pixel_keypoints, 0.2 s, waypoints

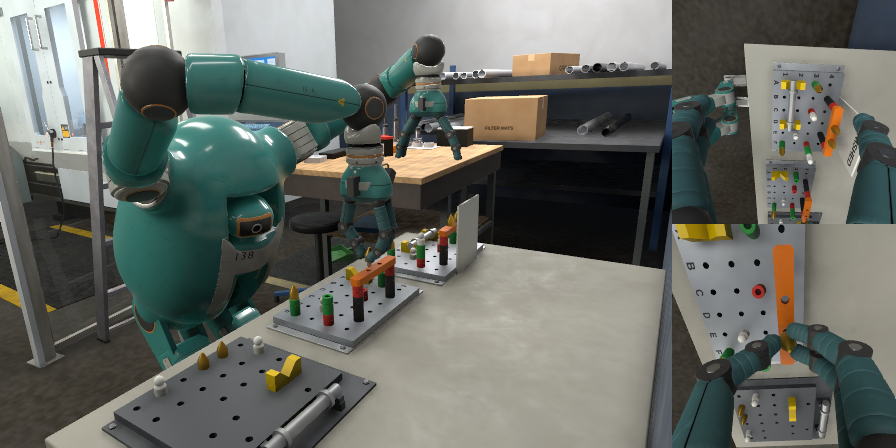R 53 45 811, 4 96 26, 82 11 -56, 5, tips 0 -11 145, 12 10 146, -12 13 146. L 224 -173 1174, 5 96 27, 81 12 -57, 126, tips 0 75 145, 12 -74 147, -12 -74 147. Base. Camera 390, -4 -96 -27

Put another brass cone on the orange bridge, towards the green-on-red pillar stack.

R526440502524543499535545503t500508497i500495498m500493498 L591317500 B500500500
